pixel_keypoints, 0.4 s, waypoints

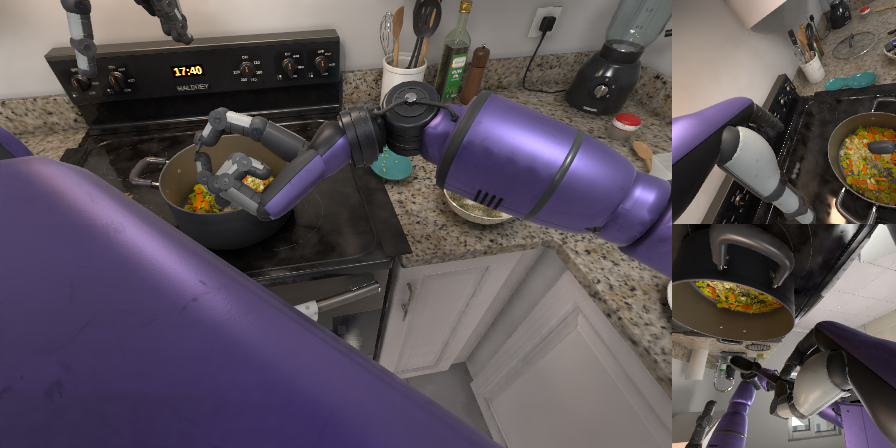R -221 -122 540, -94 -32 -11, -33 90 28, 0, tips 30 62 196, 31 99 198, 11 79 109, -17 75 98, -39 73 89. L -377 -338 641, 0 68 73, -57 60 -56, 168, tips 26 19 216, 37 -182 218, 7 -183 219, -22 -184 213, -49 -181 180. Camera 547, -1 -68 -73

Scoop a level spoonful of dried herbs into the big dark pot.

R435423502365379501362393499t500506498i501493497m500500500r500501500l501500500 L271129500254259500343214500t500500500i500500500m500500500
